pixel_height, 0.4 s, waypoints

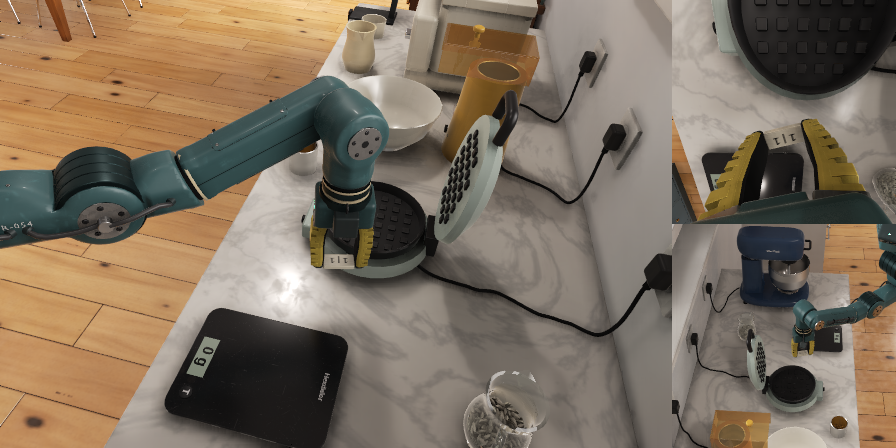R 36 532 460, 0 100 -1, 100 1 4, 45. Base. Camera 622, 4 70 71, 100 -6 0

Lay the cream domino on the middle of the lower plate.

R367210104500530499494 B500500500
